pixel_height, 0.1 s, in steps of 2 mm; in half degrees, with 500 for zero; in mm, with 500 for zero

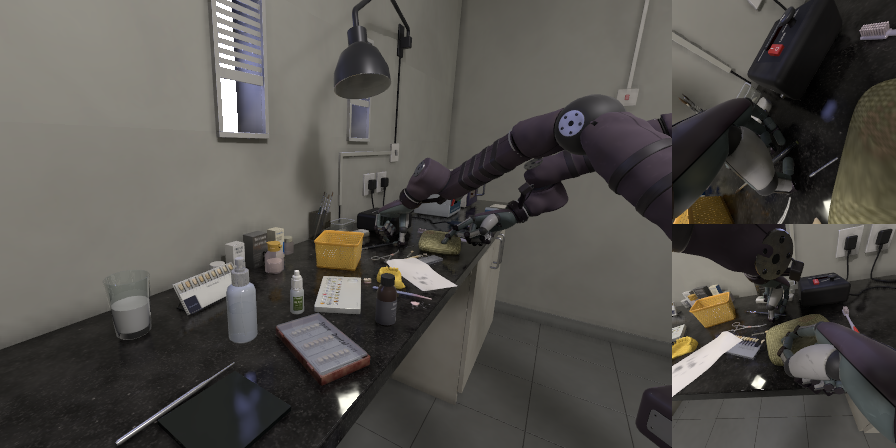R 367 271 851, -53 72 -45, -64 0 77, 0, tips 35 89 106, 29 117 140, 5 31 67, -9 30 61, -21 30 56. L 169 298 963, -16 98 -10, 54 0 -84, 9, tips 16 -23 122, 16 -60 123, 7 -35 79, -9 -32 70, -22 -32 62. Camera 1055, 0 23 97, 100 -2 0

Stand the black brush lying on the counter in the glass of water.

R471250391499500499500t500500500i497498501m500499501r500500500l500500500 L389246378500500500500t500500500i500500500m500500500r500500500l500500500
